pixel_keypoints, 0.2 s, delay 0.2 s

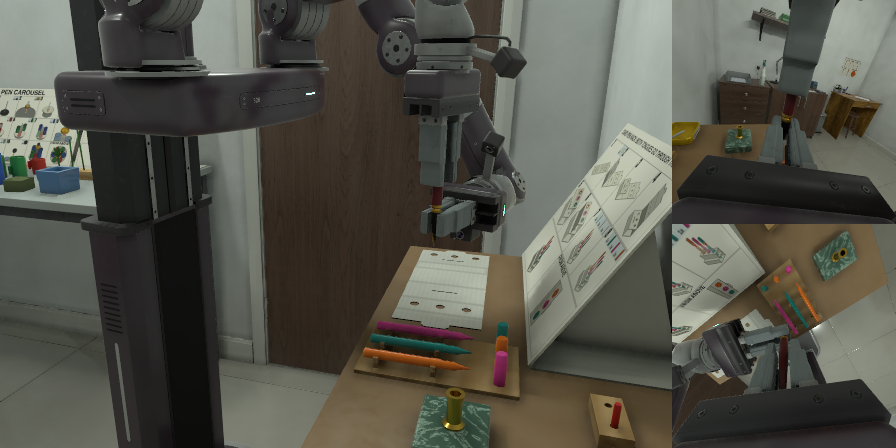R 126 -62 663, 1 96 30, -66 23 -72, 20. L 127 -2 683, -59 24 -77, -80 -18 57, 11. Camera 1170, 0 -96 -29

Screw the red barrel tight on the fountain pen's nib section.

R606272500605419505596429496 L636467500592494495606498504
